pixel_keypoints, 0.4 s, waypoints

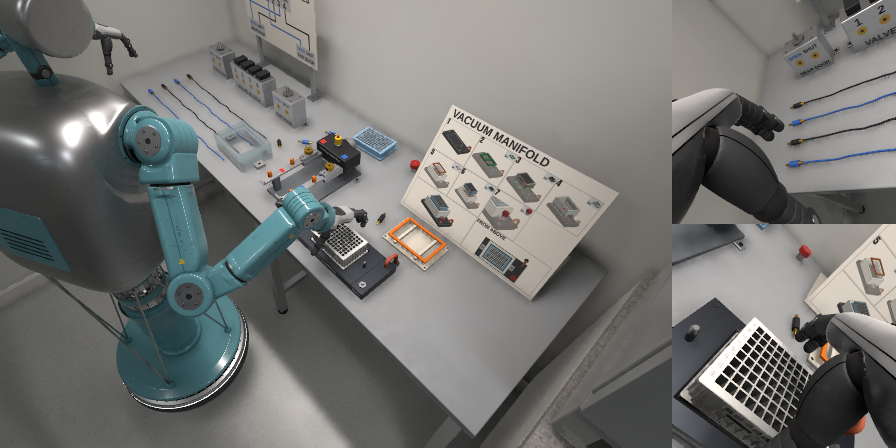R 6 37 995, 2 66 75, 75 -50 42, 96, tips 18 -29 114, 21 123 112, 4 122 114. L -687 -519 1259, 1 64 77, -31 73 -61, 96, tips 15 12 123, 21 -106 124, 4 -106 125. Base. Camera 1636, -1 -64 -77

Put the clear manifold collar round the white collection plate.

R501469496484537497518501497t497493492i500506495m500508494 L269200500
